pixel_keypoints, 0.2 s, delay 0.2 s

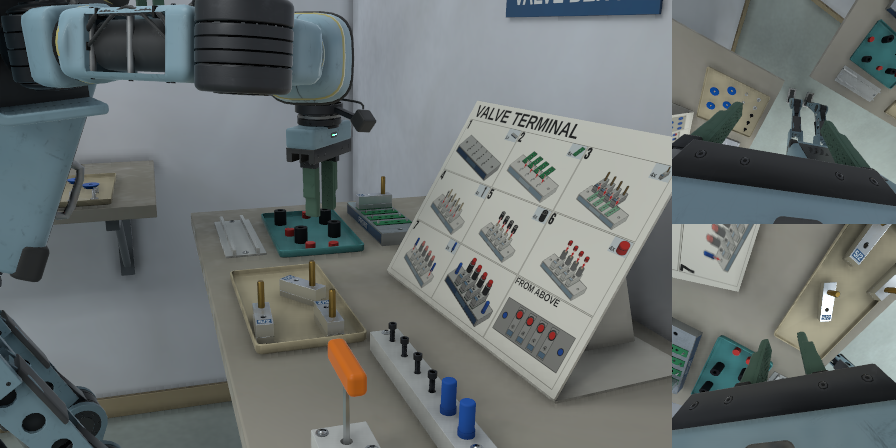R -22 -29 1030, 1 96 29, -48 26 -84, 37. L -385 -424 1431, 1 96 28, 50 24 -83, 110. Base. Camera 381, -1 -96 -28

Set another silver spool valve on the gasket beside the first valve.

R465385427480505429451520428 L311121500324195500307196500
